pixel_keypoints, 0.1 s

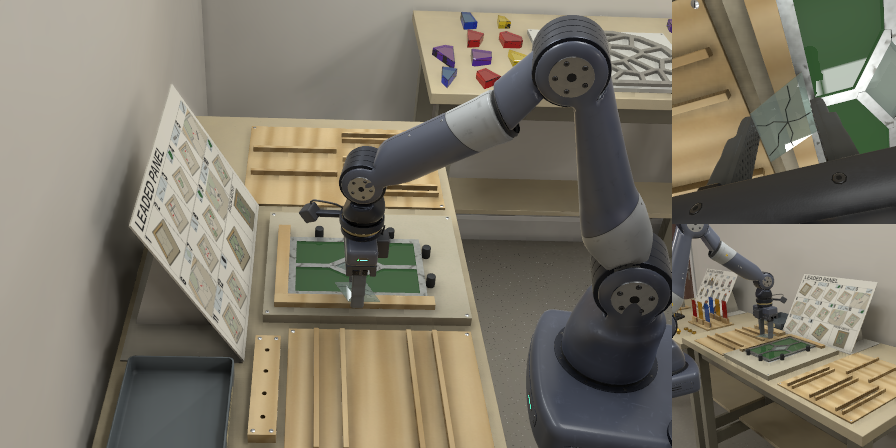R 34 107 1412, -4 80 60, -3 -60 80, 47. Base. Camera 966, 4 -80 -60

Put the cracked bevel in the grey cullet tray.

R512515472509623474506585473 B500500500
